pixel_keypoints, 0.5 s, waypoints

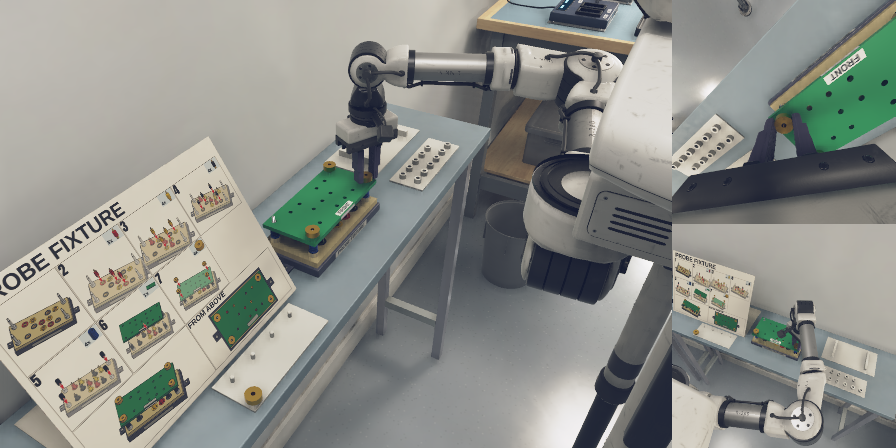R 59 -99 1137, 1 79 61, -85 34 -41, 23. Base. Camera 710, -1 -79 -61

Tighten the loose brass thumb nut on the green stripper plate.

R530341500534425489525421512
